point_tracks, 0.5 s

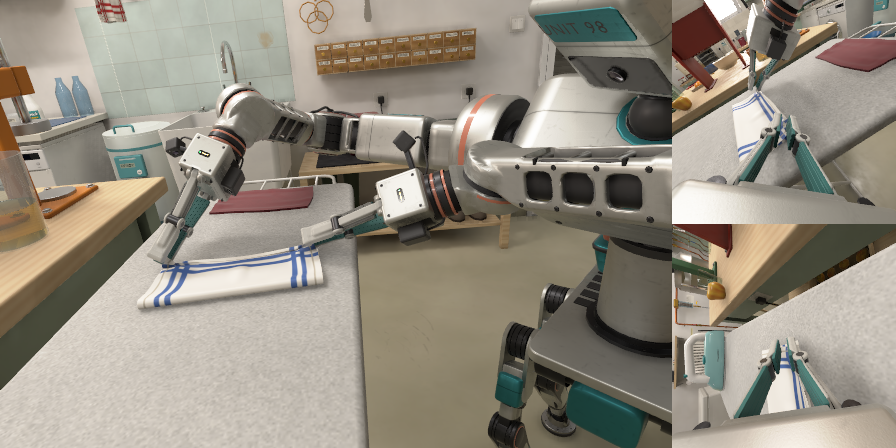R -255 41 624, -39 86 -32, -2 33 94, 13. L -29 18 628, -88 30 36, 43 20 88, 11. Camera 1176, -10 -91 -40
0: (202.7, 183.1, 0.662)
1: (158.8, 247.6, 0.609)
2: (166.8, 253.6, 0.640)
10: (390.4, 210.2, 0.584)
11: (320.3, 236.7, 0.642)
12: (310.5, 233.0, 0.615)

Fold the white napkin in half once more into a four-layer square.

0: (201.8, 180.7, 0.656)
1: (156.8, 245.3, 0.601)
2: (166.2, 252.3, 0.635)
10: (389.3, 208.1, 0.579)
11: (319.6, 235.3, 0.639)
12: (307.8, 230.8, 0.607)
